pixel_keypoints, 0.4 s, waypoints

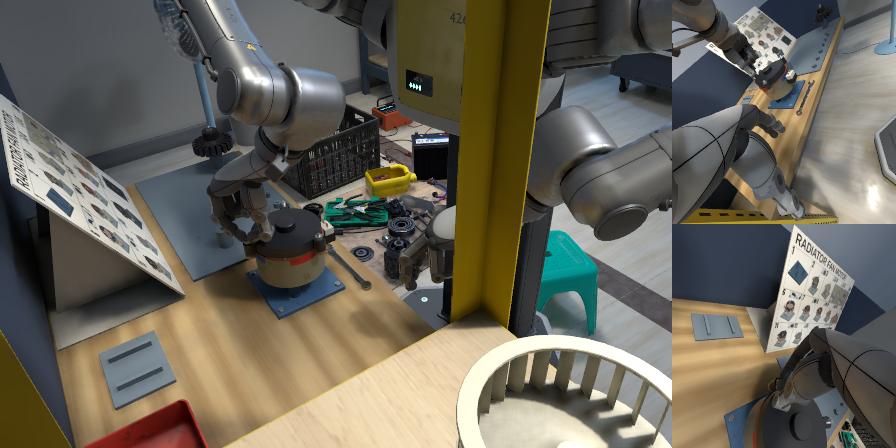R -126 20 777, 8 82 56, -94 -13 32, 0, tips 18 42 123, 19 59 124, 7 48 68, -11 47 61. L 164 76 726, 9 82 57, 97 5 -22, 104, tips 9 10 133, 26 -112 134, 7 -112 135, -11 -43 71. Base. Camera 553, -8 -82 -56

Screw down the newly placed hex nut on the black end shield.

R394410500416523498406518502t501506498i501495497m500500500r500500500 L624472500666587501575578499t500499501i500500500m500499500r500500500 B500500500
